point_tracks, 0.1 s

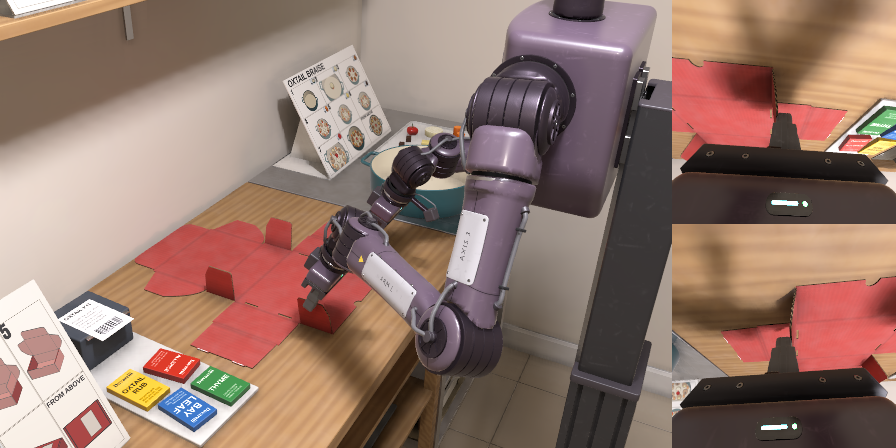R 77 27 1597, -39 69 61, -46 43 -78, 0. L -48 151 1381, -39 69 61, -46 42 -78, 0. Base. Camera 885, 2 -87 -49
0: (393.5, 196.4, 1.523)
1: (371.5, 233.0, 1.604)
2: (367.7, 237.0, 1.589)
10: (334.2, 260.6, 1.308)
11: (307.2, 304.7, 1.373)
12: (312.3, 299.3, 1.388)
base: (0.000, 0.000, 0.000)

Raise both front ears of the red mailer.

0: (386.0, 207.2, 1.504)
1: (364.3, 243.9, 1.585)
2: (360.3, 248.1, 1.569)
10: (341.3, 255.6, 1.338)
11: (314.6, 298.9, 1.403)
12: (319.6, 293.7, 1.419)
